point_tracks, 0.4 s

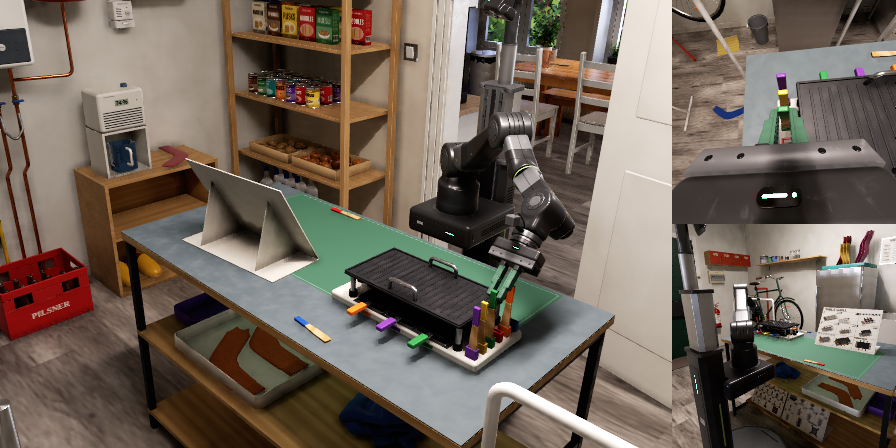R 358 154 1417, -51 84 -17, -70 -29 65, 15. Base. Camera 875, 1 -92 -40
0: (520.9, 246.4, 1.437)
1: (502.6, 294.9, 1.405)
2: (489.1, 289.2, 1.428)
base: (0.000, 0.000, 0.000)

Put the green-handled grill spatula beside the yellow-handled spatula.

0: (520.4, 250.2, 1.441)
1: (499.4, 297.4, 1.415)
2: (491.7, 294.1, 1.428)
